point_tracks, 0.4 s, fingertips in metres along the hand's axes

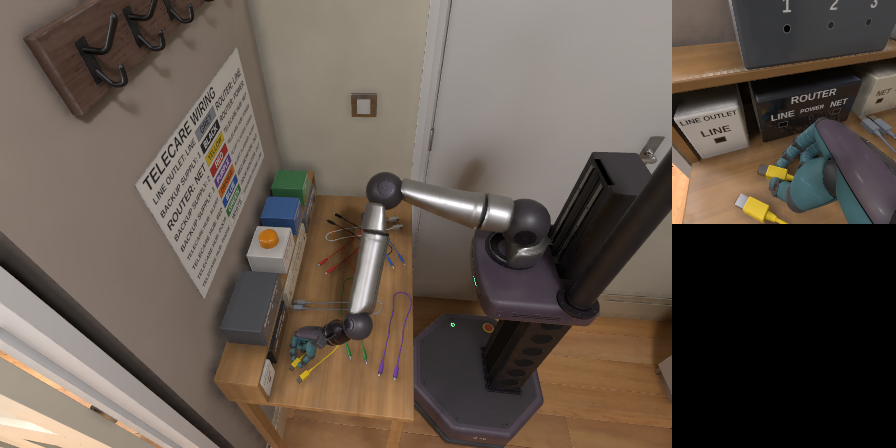R -109 386 1060, -35 88 32, -73 -47 50, 3, tips 16 33 124, 16 59 125, 6 44 68, -10 40 60, -21 40 55. Base. Camera 1845, -6 -68 -73
0: (310.6, 325.5, 1.022)
1: (299.5, 361.9, 1.054)
2: (293.9, 356.5, 1.066)
3 thumb: (0.016, 0.033, 0.124)
4 index: (0.016, 0.059, 0.125)
5 middle: (0.006, 0.044, 0.068)
6 ring: (-0.010, 0.040, 0.060)
7 little: (-0.021, 0.040, 0.055)
base: (0.000, 0.000, 0.000)

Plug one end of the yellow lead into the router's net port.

0: (315.5, 321.1, 1.006)
1: (303.2, 357.4, 1.040)
2: (298.4, 352.6, 1.050)
3 thumb: (0.016, 0.041, 0.122)
4 index: (0.017, 0.052, 0.123)
5 middle: (0.006, 0.045, 0.065)
6 ring: (-0.010, 0.041, 0.057)
7 little: (-0.021, 0.041, 0.053)
